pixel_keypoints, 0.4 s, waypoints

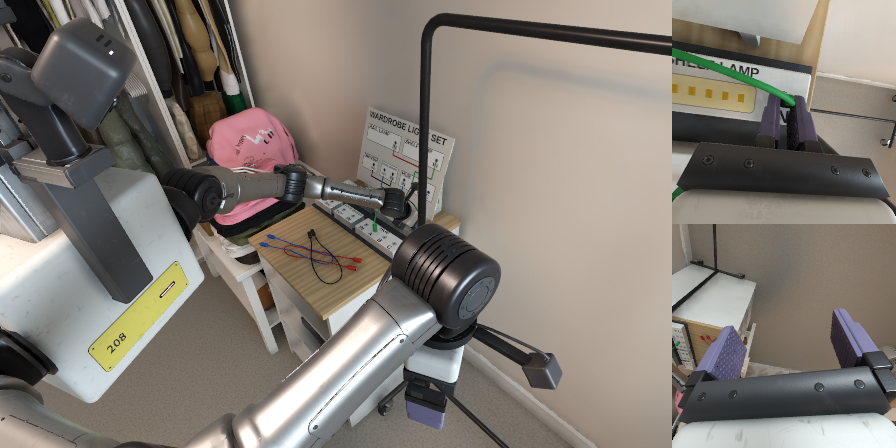R 119 179 461, 12 77 63, -40 62 -68, 94. L 270 -3 1330, 55 37 75, 61 45 -66, 12. Base. Camera 937, -12 -77 -63

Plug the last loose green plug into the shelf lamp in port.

R603627499 L562480505579501507575498501 B500500500
